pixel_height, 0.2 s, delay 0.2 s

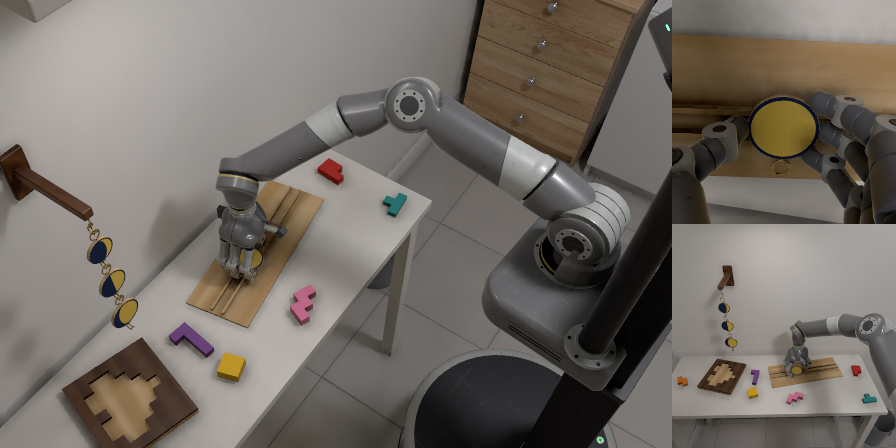R -176 1404 1026, 0 100 0, -41 0 -91, 66, tips 0 -46 176, 30 31 178, 0 43 178, -30 30 178. Base. Camera 1434, 2 78 63, 100 -2 0

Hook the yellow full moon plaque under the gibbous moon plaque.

R244255054502500503485t500508499i500496499m500496500r500496499 B500500500
